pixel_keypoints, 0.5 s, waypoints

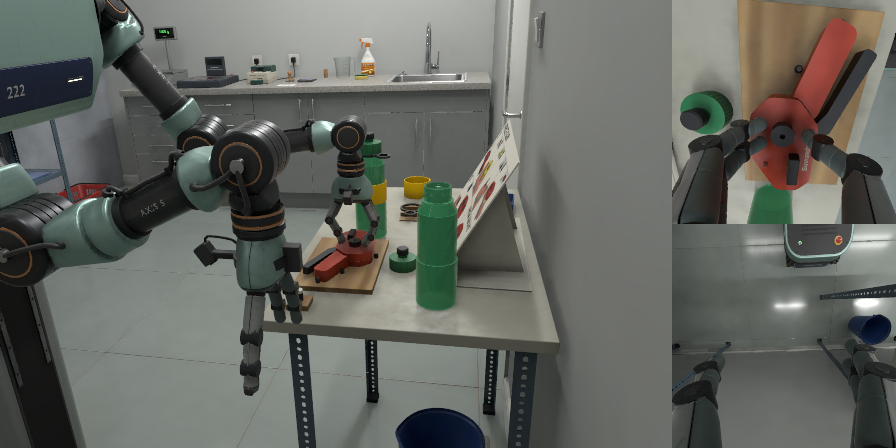R -79 146 676, 5 93 35, 20 -36 91, 126, tips 0 -75 146, 12 74 147, -12 74 147. L 40 30 1237, 5 93 36, -98 -3 20, 37, tips 0 28 146, 12 -27 147, -12 -27 147. Base. Camera 536, -5 -93 -36

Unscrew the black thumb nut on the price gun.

R426542500 L516444501506520501528521502t500494500i500506500m500506500
